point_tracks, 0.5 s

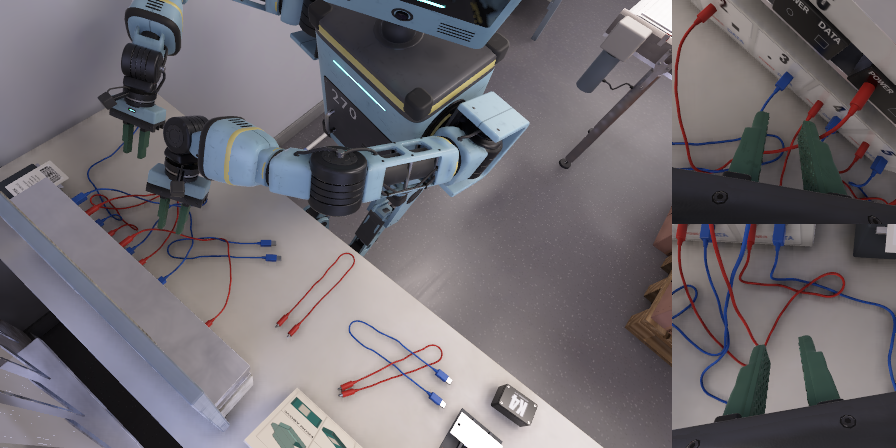R -484 -177 1014, -31 82 48, -92 -38 5, 27. L -350 2 895, -34 83 44, -94 -31 -14, 27. Base. Camera 1008, 15 -49 -86
0: (138.2, 101.5, 0.957)
1: (142.6, 152.9, 1.013)
2: (125.1, 145.7, 1.015)
10: (180.2, 174.2, 0.842)
11: (159.1, 220.5, 0.892)
12: (181.2, 227.4, 0.899)
base: (0.000, 0.000, 0.000)

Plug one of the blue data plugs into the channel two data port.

0: (138.1, 101.4, 0.956)
1: (142.5, 152.9, 1.013)
2: (125.0, 145.7, 1.015)
10: (201.7, 185.2, 0.886)
11: (206.4, 236.6, 0.939)
12: (225.9, 228.2, 0.961)
